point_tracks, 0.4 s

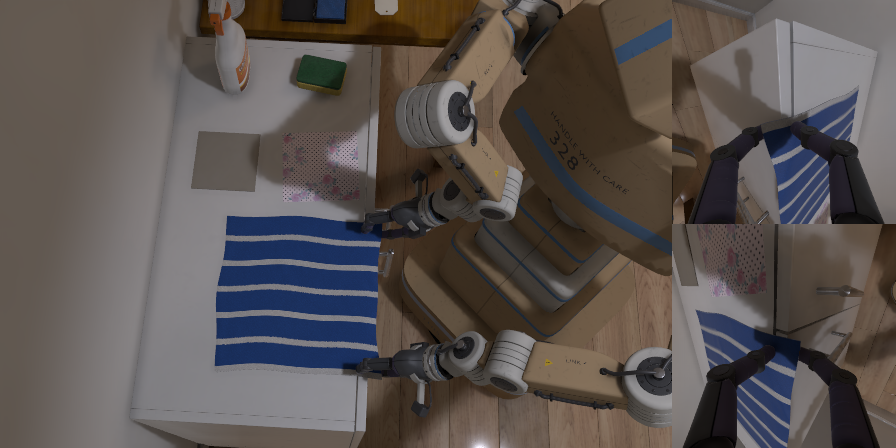R 75 14 1408, -62 25 75, 78 25 57, 20, tips 0 -18 146, 0 19 147. L 61 264 1316, -69 22 69, -73 -27 -63, 19, tips 0 16 146, 0 -19 147. Camera 1331, 0 -35 -94
0: (417.2, 214.4, 1.318)
1: (365.7, 227.6, 1.396)
2: (381.4, 232.7, 1.419)
3: (0.000, -0.018, 0.146)
4: (0.000, 0.019, 0.147)
10: (419.4, 363.5, 1.233)
11: (361.0, 367.6, 1.304)
12: (375.9, 370.7, 1.328)
13: (0.000, 0.016, 0.146)
14: (0.000, -0.019, 0.147)

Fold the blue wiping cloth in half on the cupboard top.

0: (415.5, 212.5, 1.308)
1: (370.1, 228.0, 1.396)
2: (380.7, 231.0, 1.409)
3: (0.000, -0.010, 0.146)
4: (0.000, 0.011, 0.147)
10: (423.6, 363.1, 1.229)
11: (368.0, 367.7, 1.306)
12: (376.6, 369.6, 1.320)
13: (0.000, 0.006, 0.146)
14: (0.000, -0.011, 0.147)
